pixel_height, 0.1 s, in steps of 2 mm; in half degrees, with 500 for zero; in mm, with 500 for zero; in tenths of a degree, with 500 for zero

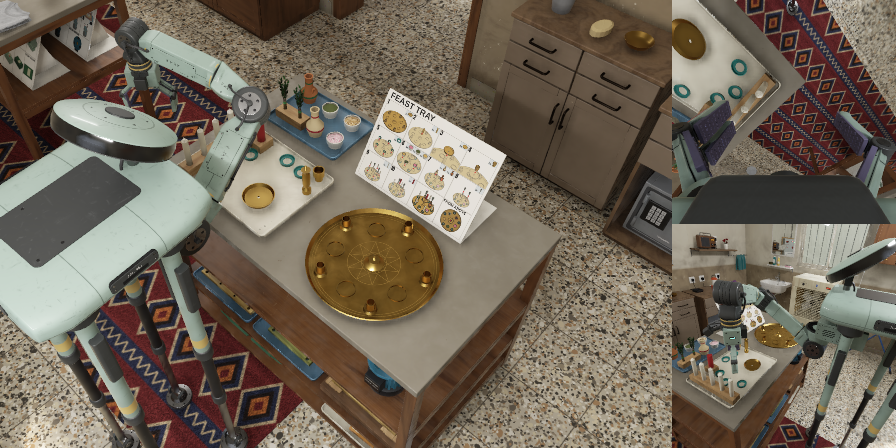R -523 1283 1473, 0 100 0, -100 0 -3, 120. Base. Camera 2377, 0 78 63, 100 -1 0

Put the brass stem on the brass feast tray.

R151106547 B509523489
